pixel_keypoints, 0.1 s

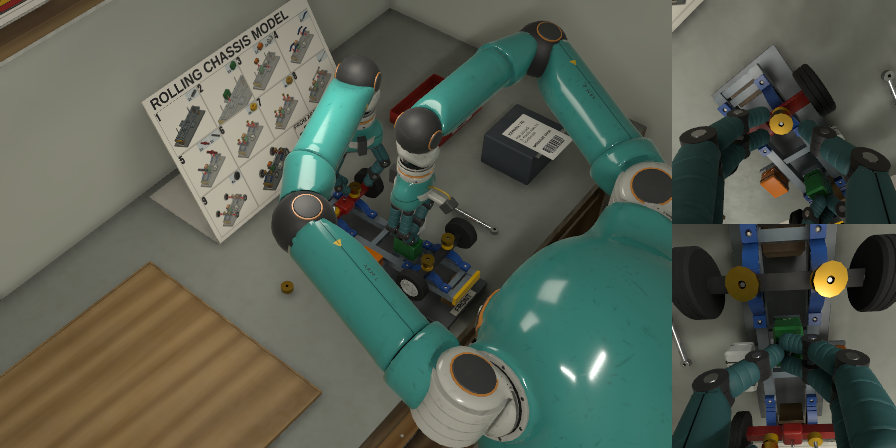R 128 14 1615, 1 67 74, -62 59 -52, 0, tips 0 -8 144, 12 4 143, -12 4 143. L 37 -77 1676, 1 67 74, 98 -16 14, 25, tips 0 22 146, 12 -21 147, -12 -21 147. Base. Camera 1315, -1 -67 -74

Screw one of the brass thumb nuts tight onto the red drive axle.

R576443503575510502569521502t500504499i500502501m500502501 L519364502533438500505438504t500500500i500500500m500500500 B500500500
